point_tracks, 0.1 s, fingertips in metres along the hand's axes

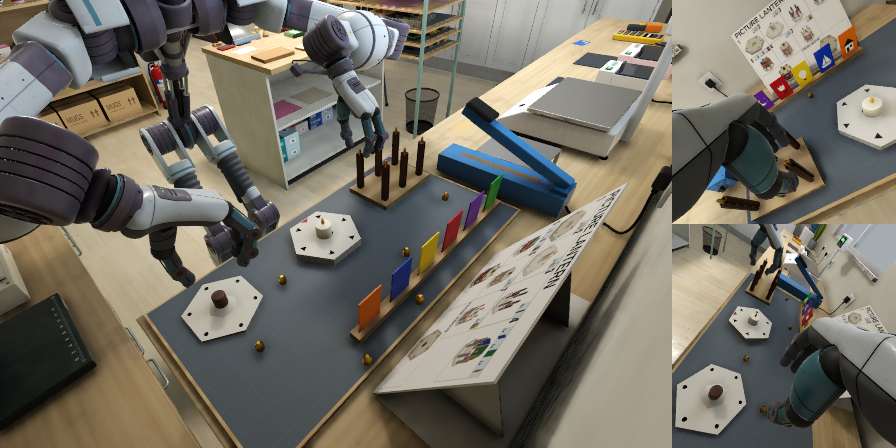R -187 59 553, 7 75 66, 82 -42 39, 62, tips 21 17 153, 30 99 155, 5 99 155. L 58 -198 912, 7 75 66, -71 -43 56, 44, tips 22 -26 153, 30 -90 155, 6 -91 154. Base. Camera 610, -7 -75 -66
0: (185.5, 199.2, 0.474)
1: (185.8, 274.2, 0.537)
2: (236.9, 249.6, 0.569)
3 thumb: (0.021, 0.017, 0.153)
4 index: (0.030, 0.099, 0.155)
5 middle: (0.005, 0.099, 0.155)
10: (356.7, 97.6, 0.832)
11: (348.7, 140.3, 0.930)
12: (367.6, 148.2, 0.894)
13 thumb: (0.022, -0.026, 0.153)
14 index: (0.030, -0.090, 0.155)
15 middle: (0.006, -0.091, 0.154)
base: (0.000, 0.000, 0.000)

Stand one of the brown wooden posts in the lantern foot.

0: (185.6, 199.2, 0.474)
1: (185.7, 274.2, 0.537)
2: (237.0, 249.6, 0.569)
4 index: (0.030, 0.098, 0.155)
10: (356.6, 107.6, 0.848)
11: (348.7, 148.6, 0.945)
12: (367.3, 156.7, 0.909)
15 middle: (0.006, -0.090, 0.155)
